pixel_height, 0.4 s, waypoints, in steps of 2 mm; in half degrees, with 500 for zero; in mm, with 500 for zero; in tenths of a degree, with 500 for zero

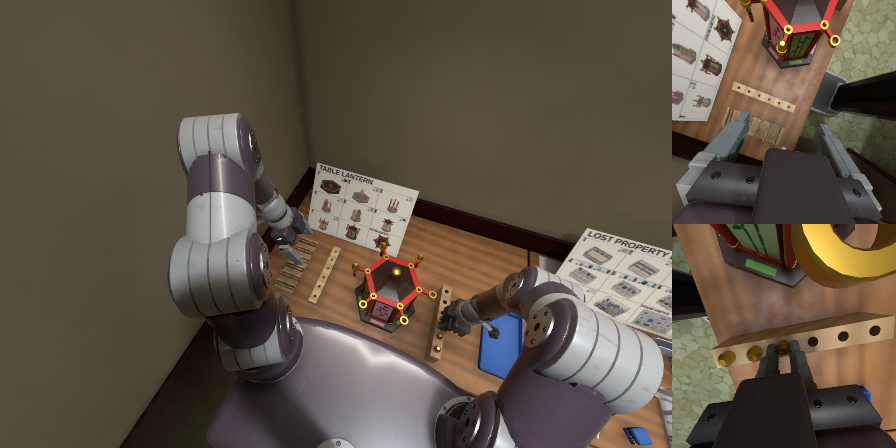R 360 921 249, -16 98 7, 39 0 92, 20. L -98 682 409, 35 93 -7, -19 0 -98, 94. Base. Camera 1814, 0 81 58, 100 0 0

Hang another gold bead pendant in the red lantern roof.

R445321454500500500480 L302245566500500500500
